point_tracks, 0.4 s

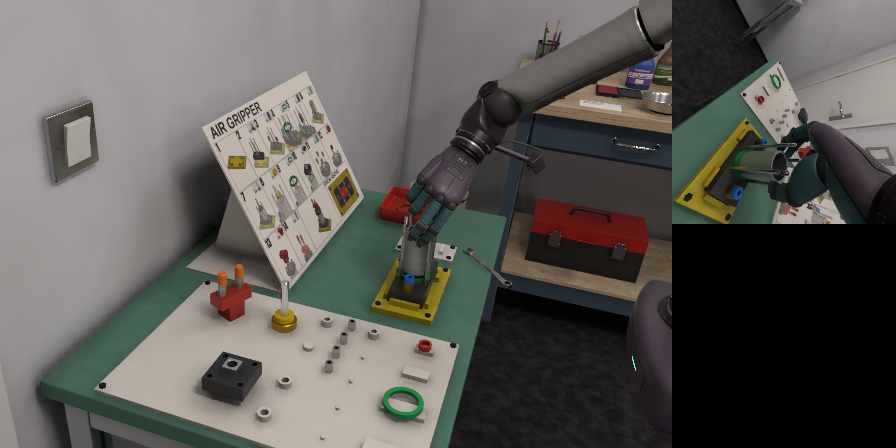R 140 8 1038, -47 70 54, -34 42 -84, 42, tips 15 17 125, 24 75 125, 7 74 126, -10 40 66, -21 39 59. Base. Camera 588, 6 -89 -46
0: (463.6, 173.2, 0.974)
1: (425.2, 220.3, 1.064)
2: (416.7, 236.5, 1.012)
3: (0.015, 0.017, 0.125)
4: (0.024, 0.075, 0.125)
5: (0.007, 0.074, 0.126)
6: (-0.010, 0.040, 0.066)
7: (-0.021, 0.039, 0.059)
base: (0.000, 0.000, 0.000)

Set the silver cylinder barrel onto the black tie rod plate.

0: (443.0, 135.5, 0.923)
1: (412.4, 196.4, 1.004)
2: (405.7, 207.7, 0.965)
3: (0.016, 0.031, 0.122)
4: (0.023, 0.068, 0.124)
5: (0.006, 0.068, 0.123)
6: (-0.010, 0.040, 0.063)
7: (-0.020, 0.039, 0.056)
